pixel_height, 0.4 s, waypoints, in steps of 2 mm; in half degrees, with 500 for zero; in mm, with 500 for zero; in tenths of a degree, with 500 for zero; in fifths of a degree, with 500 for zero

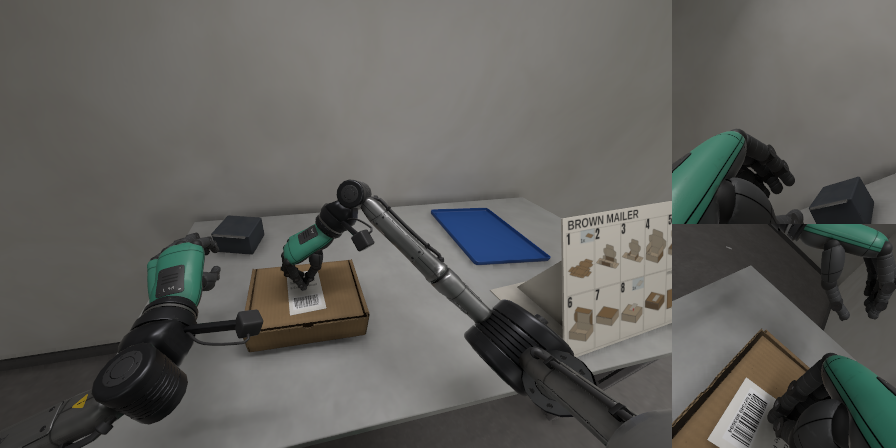R -58 380 329, 0 100 0, -97 0 -25, 0, tips 14 46 122, 22 50 125, 3 49 124, -12 51 122, -28 88 110. L -224 300 310, -13 61 78, 28 78 -57, 23, tips 14 -28 124, 21 -66 126, 4 -66 125, -12 -66 121, -27 -68 109. Base. Head -10 26. Camera 1293, 1 56 83, 100 -3 0

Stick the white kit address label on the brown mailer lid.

R305296451499500500500t506523488i497485493m501494497r500500500l501501500 L212259497500500500499t500500500i500500500m500499500r500500500l500500500 B500500500
